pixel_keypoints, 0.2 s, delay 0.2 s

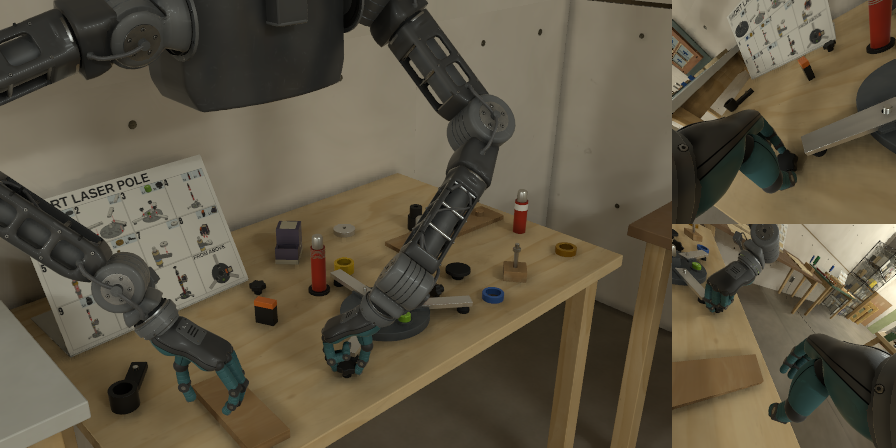R -185 255 1077, 2 91 42, 99 5 -15, 48, tips 15 15 124, 21 78 126, 4 78 125, -12 79 121. L 19 256 1300, 2 90 43, 97 7 -21, 15, tips 15 -26 124, 16 -67 125, 7 -44 67, -10 -41 59. Base. Camera 805, -2 -91 -42

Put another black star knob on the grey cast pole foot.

R367652500355751500396756500t500500500i500500500r500499500 L509602493516690494505688492t501487496i501513496m500500497r500499498
